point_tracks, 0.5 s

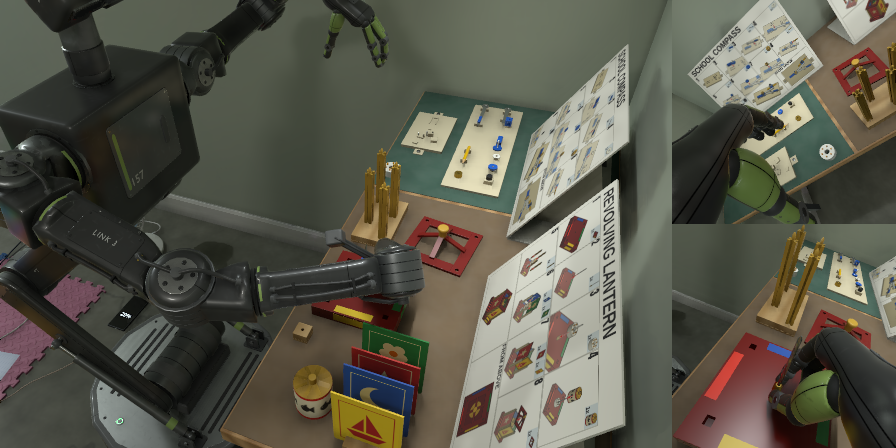R 58 101 975, -29 57 77, 38 -67 64, 0, tips 16 37 124, 16 58 125, 7 44 65, -10 43 57, -21 41 52. L 36 -351 1148, 2 76 65, -92 -23 30, 96, tips 15 12 123, 21 -106 124, 4 -106 125, -13 -107 122, -28 -104 102. Base. Camera 1540, -2 -76 -65
0: (392.1, 242.7, 0.883)
1: (365.3, 283.5, 0.969)
2: (369.1, 275.3, 0.982)
3: (0.016, 0.037, 0.124)
4: (0.016, 0.058, 0.125)
5: (0.007, 0.044, 0.065)
6: (-0.010, 0.043, 0.057)
7: (-0.021, 0.041, 0.052)
10: (352.1, -2.8, 1.070)
11: (326.9, 52.1, 1.166)
12: (378.4, 59.8, 1.130)
13: (0.015, 0.012, 0.123)
14: (0.021, -0.106, 0.124)
15: (0.004, -0.106, 0.125)
16: (-0.013, -0.107, 0.122)
17: (-0.028, -0.104, 0.102)
base: (0.000, 0.000, 0.000)

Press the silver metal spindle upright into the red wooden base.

0: (392.1, 239.7, 0.879)
1: (365.2, 280.9, 0.964)
2: (369.1, 272.7, 0.977)
3: (0.017, 0.043, 0.122)
4: (0.017, 0.052, 0.123)
10: (352.1, -2.8, 1.070)
11: (326.8, 52.1, 1.166)
12: (378.4, 59.8, 1.131)
